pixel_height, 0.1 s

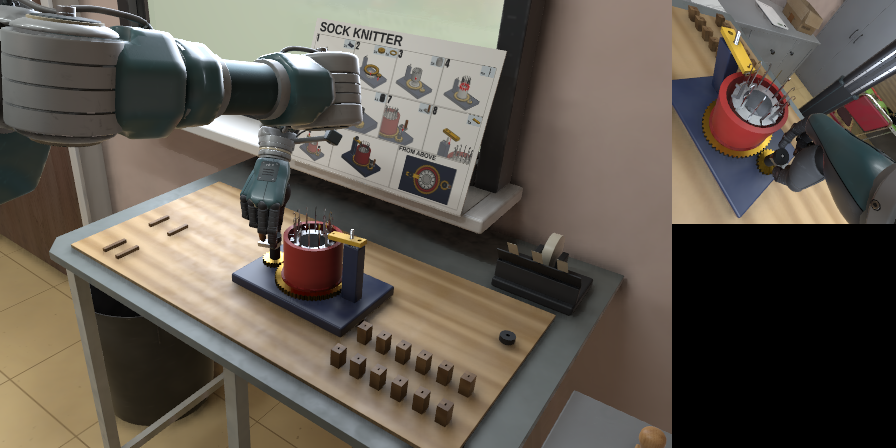R -92 549 953, 0 100 1, -20 1 -98, 16, tips 12 25 124, 19 68 125, 6 45 70, -10 42 62, -21 41 57. Base. Camera 636, 2 48 88, 100 -4 0

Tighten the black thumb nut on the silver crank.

R273235087500500500490t487508500i512492500m500500499r500500499l500500500 B500500500
